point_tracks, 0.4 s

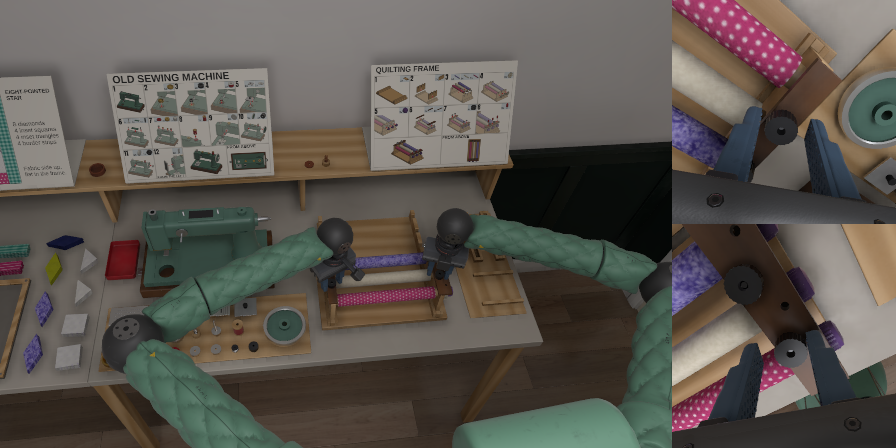R 281 133 1499, -5 61 79, 97 21 -10, 36. L -12 157 1466, -5 62 79, -84 40 -36, 36. Base. Camera 1391, 4 -62 -78
0: (446.4, 246.1, 1.405)
1: (427.2, 269.3, 1.502)
2: (447.4, 273.8, 1.496)
10: (332.5, 256.1, 1.372)
11: (321.7, 286.1, 1.456)
12: (339.4, 277.0, 1.476)
base: (0.000, 0.000, 0.000)

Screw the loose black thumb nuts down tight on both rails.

0: (446.6, 246.9, 1.404)
1: (430.2, 277.2, 1.488)
2: (444.9, 266.9, 1.510)
10: (332.5, 256.7, 1.372)
11: (329.2, 290.9, 1.449)
12: (331.9, 273.3, 1.483)
